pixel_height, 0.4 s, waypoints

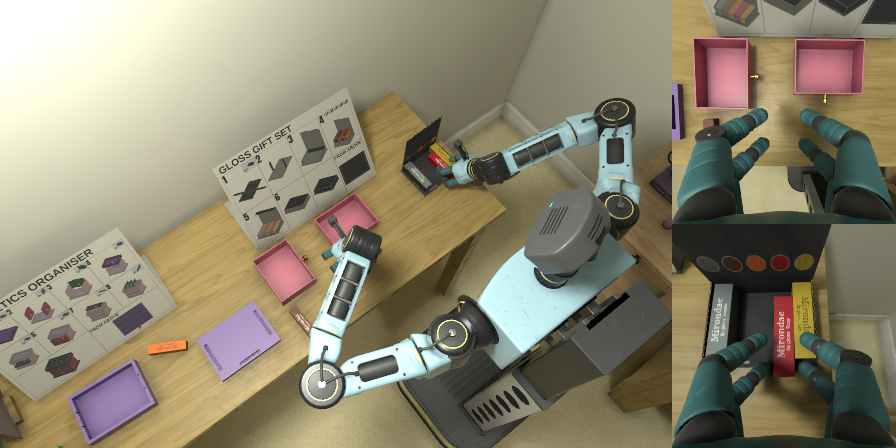R 309 1480 835, -36 82 45, 79 0 62, 32, tips 19 -24 131, 19 24 131, -19 24 131, -19 -25 131. L -6 1354 526, -20 94 28, 81 0 59, 32, tips 19 24 131, 19 -25 131, -19 -25 131, -19 25 131. Base. Camera 1515, -1 91 41, 100 2 0

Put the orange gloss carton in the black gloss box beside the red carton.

R453175039500499500501t500500500i500501500m500500500r500500500 L342252161500500500501t500500500i500501500m500500500r500501501 B500500500
